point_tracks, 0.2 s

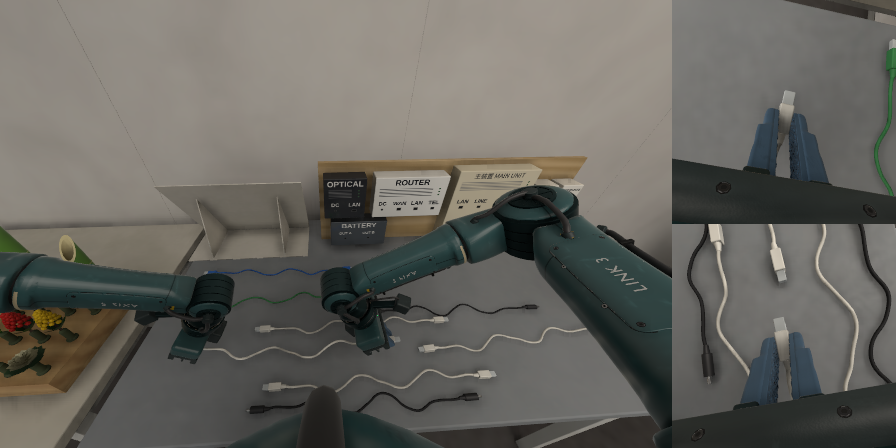R 113 251 495, 52 66 54, 7 59 -80, 12. L -313 262 481, -52 68 52, 0 -61 80, 12. Base. Camera 1333, 0 -80 -60
0: (361.3, 312.4, 0.430)
1: (384.3, 329.8, 0.507)
2: (387.9, 344.1, 0.482)
10: (200.7, 319.4, 0.419)
11: (192.8, 337.4, 0.494)
12: (185.1, 352.6, 0.469)
base: (0.000, 0.000, 0.000)

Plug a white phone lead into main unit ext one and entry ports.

0: (365.1, 304.2, 0.405)
1: (387.5, 322.4, 0.485)
2: (391.4, 331.3, 0.469)
10: (198.3, 309.1, 0.396)
11: (191.3, 329.0, 0.471)
12: (185.0, 338.5, 0.455)
